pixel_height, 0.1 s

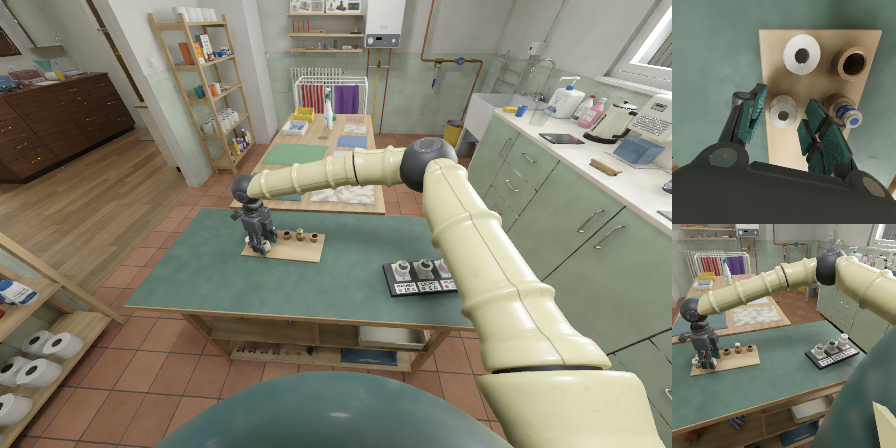R -257 597 544, 0 100 0, 40 0 92, 52. Camera 645, 0 68 73, 100 0 0

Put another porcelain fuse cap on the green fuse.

R263242049500500500478
